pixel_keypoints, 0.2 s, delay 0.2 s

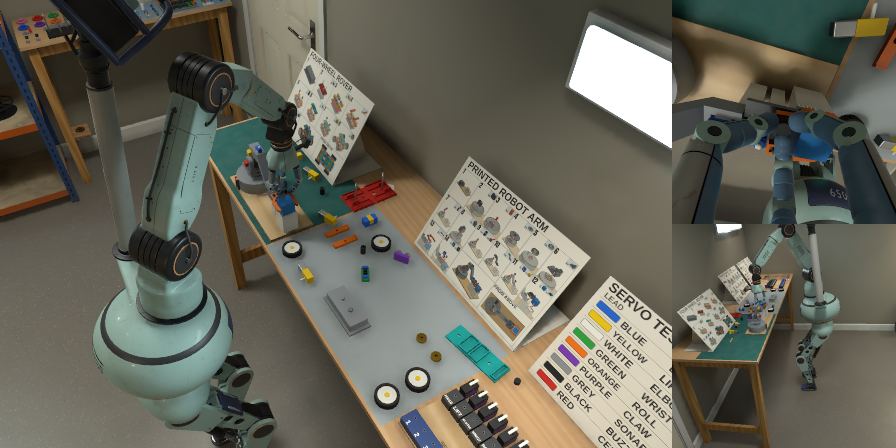R -149 -106 1590, 0 72 69, 24 67 -70, 11, tips 0 -14 146, 12 7 146, -11 6 146. Base. Camera 2008, -1 -71 -70

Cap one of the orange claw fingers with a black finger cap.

R446395500448438502449451498t500498500i502501500m498501500
